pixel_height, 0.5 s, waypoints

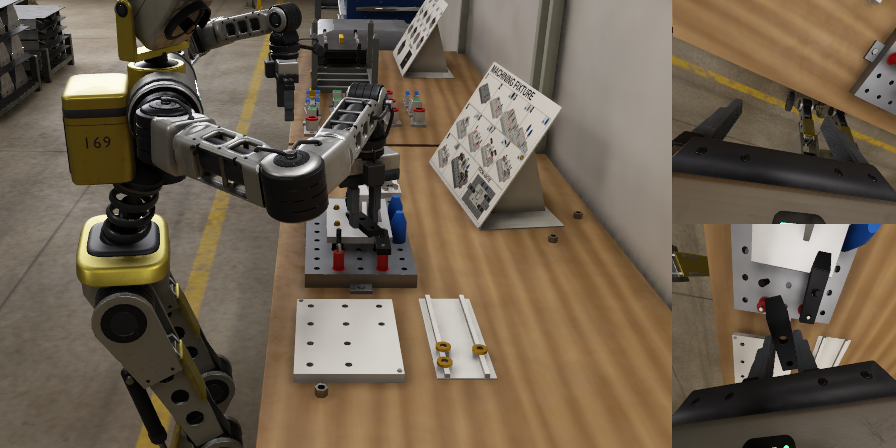R 57 553 1259, 1 100 -1, 91 0 40, 26. L -111 508 1791, 0 100 0, 21 0 -98, 110. Base. Camera 690, 1 41 91, 100 -2 0

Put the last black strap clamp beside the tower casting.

R338216116501545500474 L284108182 B500500500
